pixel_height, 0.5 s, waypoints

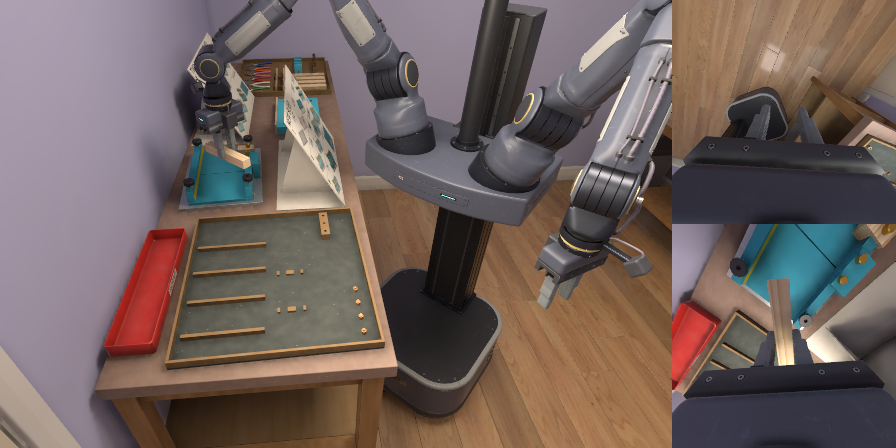R -284 542 993, 0 100 0, 62 0 79, 23. L 389 572 518, 0 100 0, -90 0 -44, 39. Base. Camera 713, 0 62 78, 100 0 0

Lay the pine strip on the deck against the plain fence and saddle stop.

R227135166500567501495 L554295141500500500500 B500500500
